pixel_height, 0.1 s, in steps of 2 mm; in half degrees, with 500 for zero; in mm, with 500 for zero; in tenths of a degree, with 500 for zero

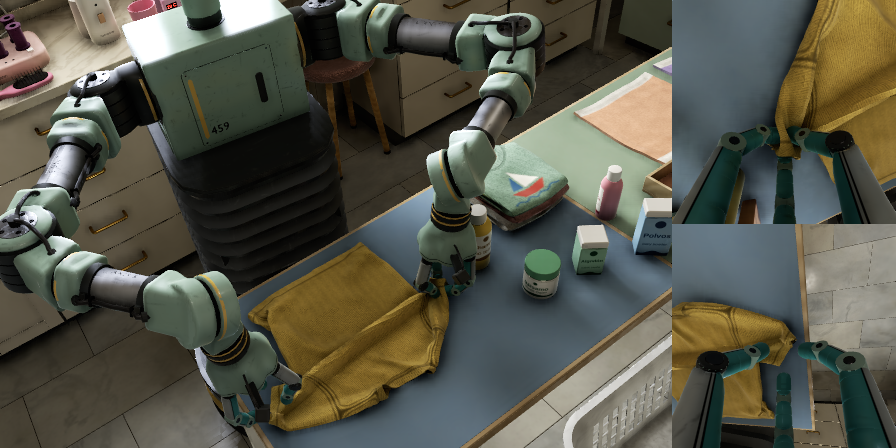R -204 823 497, 12 99 8, -99 11 8, 38, tips 0 -27 146, 23 13 146, -23 13 147. L 68 863 705, -12 99 -7, -80 -14 -58, 4, tips 0 11 144, 7 -5 143, -9 -4 143. Base. Camera 1704, -9 70 71, 99 12 0

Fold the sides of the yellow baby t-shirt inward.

R265373456499497502501t500500500i500500500m500500500 L439288421500500500499t500485491i483510487m519510487 B500500500
